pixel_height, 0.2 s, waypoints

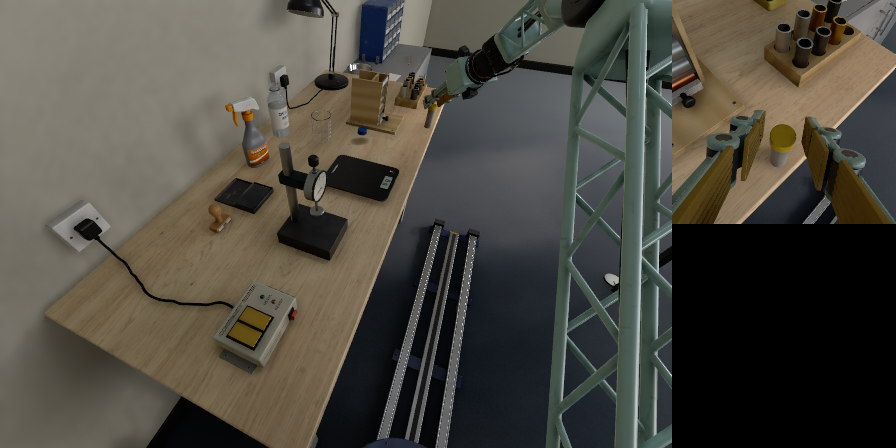R 369 501 1053, -20 72 66, 96 0 28, 46. Base. Camera 607, 0 75 66, 100 0 0

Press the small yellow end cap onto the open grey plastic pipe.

R436096124 B500500500
